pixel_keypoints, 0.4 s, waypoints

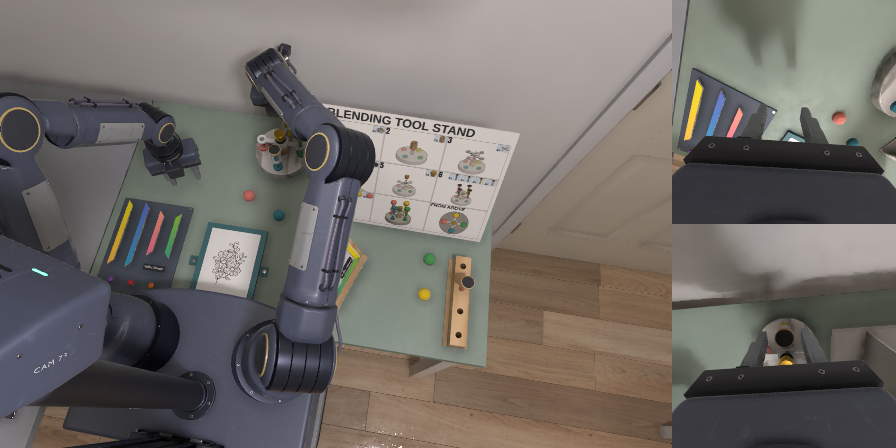R -130 -278 1161, 3 13 99, 99 16 -5, 47. L -363 -113 1132, 0 37 93, 96 -26 10, 48. Base. Camera 1105, 0 -37 -93

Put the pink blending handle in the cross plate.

R436271427430303435459309434 L333390500 B500500500
